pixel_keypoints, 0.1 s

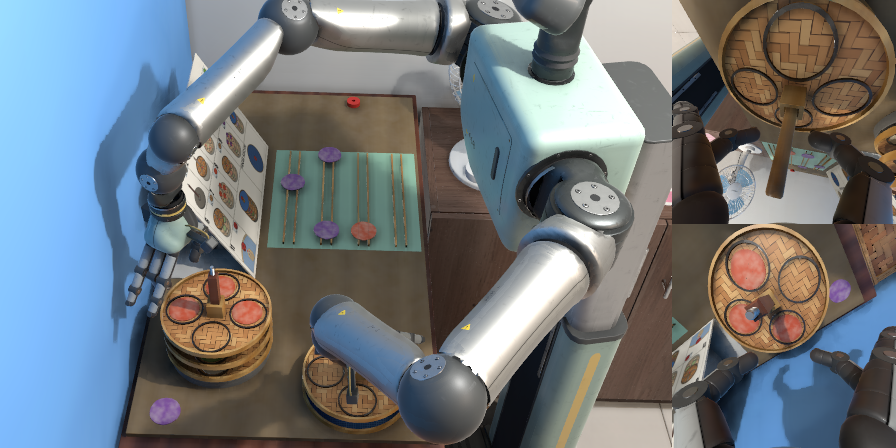R -270 83 1487, 1 72 69, -52 59 -62, 56, tips 0 -38 135, 23 102 130, 0 36 137, -23 103 129. L 45 226 1503, 18 26 95, -98 1 19, 50, tips 0 35 130, 23 -98 133, 0 -33 132, -23 -103 129. Camera 1332, 2 -71 -71

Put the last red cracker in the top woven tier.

R347458505370513506341556504t500500500i500500500m500500500r500500500 L513677500504689501546690500t500500500i500496496m500499500r500500500
